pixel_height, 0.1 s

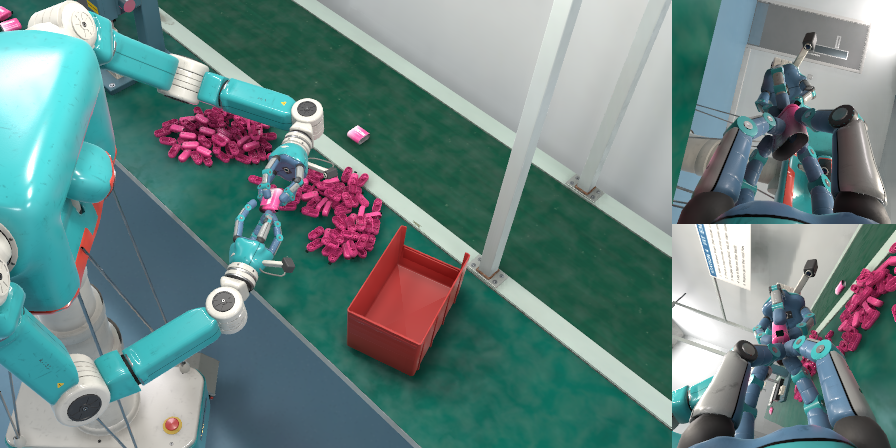R -94 1221 1020, 29 -13 95, -39 89 24, 0, tips 0 -6 120, 9 0 121, 0 7 121, -34 0 129. L -83 1218 1062, -29 11 -95, 78 -55 -31, 31, tips 0 23 121, 7 0 120, 0 -21 122, -18 0 124. Camera 1376, 3 77 63, 100 -3 0

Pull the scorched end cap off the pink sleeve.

R266216155498501493507t500495502i502500501m500505502r512500497 L273197159500500499485t500476487i471500476m500534476r540500469
